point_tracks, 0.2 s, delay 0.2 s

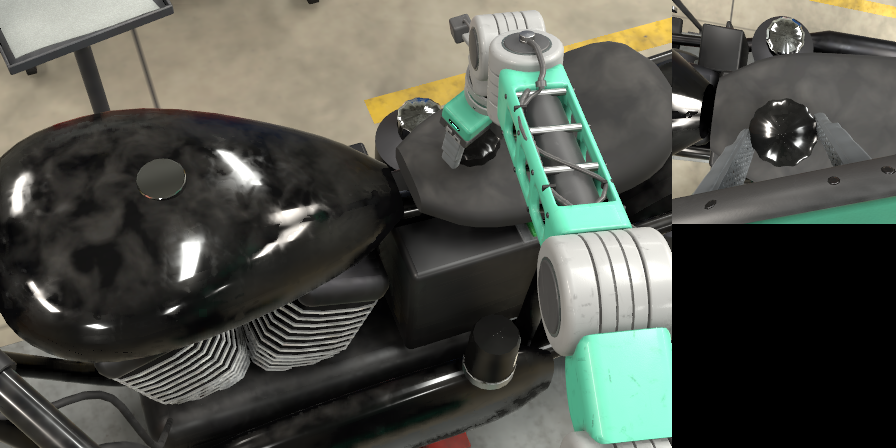R 182 -112 1395, -1 31 95, 76 -61 21, 70. Camera 2087, -2 -54 -84
0: (486.9, 99.7, 1.281)
1: (447.8, 158.6, 1.386)
2: (498.3, 117.9, 1.405)

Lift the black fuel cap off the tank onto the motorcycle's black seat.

0: (486.6, 101.7, 1.285)
1: (449.9, 158.4, 1.390)
2: (495.8, 121.3, 1.407)
